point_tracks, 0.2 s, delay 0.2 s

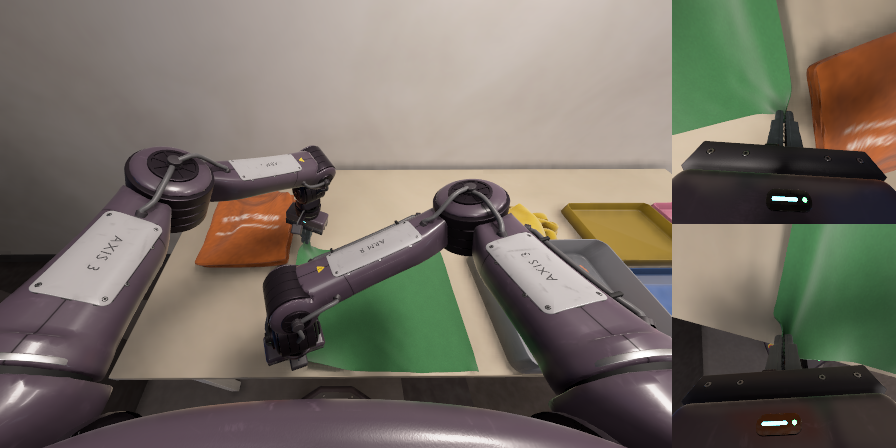R -95 290 551, -14 59 80, 94 -18 29, 2. L -94 47 753, -13 66 74, -94 -32 12, 2. Base. Head 0 50. Camera 683, 0 -64 -77
0: (293.7, 339.0, 0.456)
1: (288.8, 351.1, 0.548)
2: (298.4, 347.9, 0.555)
10: (306.6, 211.6, 0.664)
11: (301.7, 236.9, 0.755)
12: (308.2, 239.2, 0.752)
base: (0.000, 0.000, 0.000)
head: (0.001, 0.874)

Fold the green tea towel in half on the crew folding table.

0: (300.0, 338.4, 0.436)
1: (291.8, 347.9, 0.531)
2: (300.9, 347.3, 0.535)
10: (311.6, 204.9, 0.650)
11: (304.3, 232.6, 0.736)
12: (310.7, 233.8, 0.737)
